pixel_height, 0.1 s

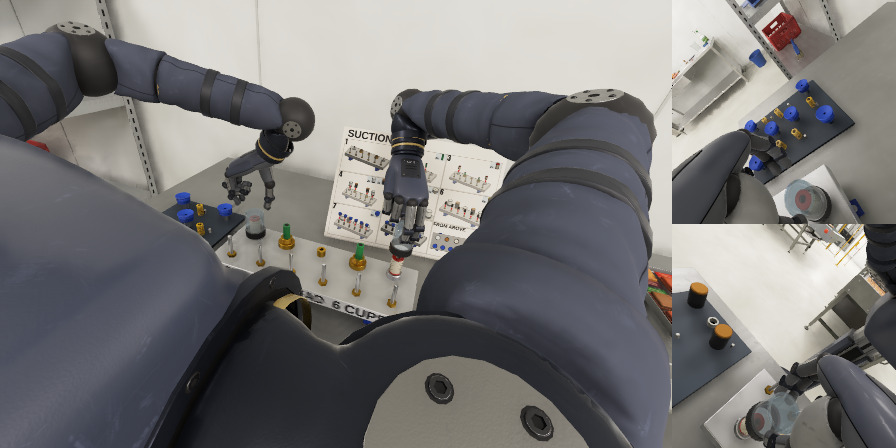R 160 319 475, 1 100 0, -4 0 -100, 35, tips 15 21 124, 24 71 125, 6 71 125, -10 43 56, -22 42 51. L -155 342 584, 0 100 0, 95 0 -30, 52, tips 15 -13 124, 24 -80 125, 6 -80 125, -10 -40 66, -21 -39 60. Base. Camera 489, 5 55 83, 100 -8 0

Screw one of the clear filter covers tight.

R404232163500499501485t502519496i499491498m499489497r500500500l501499501 L253200147t500500500i500500500m500500500r500500501l499500500 B500500500
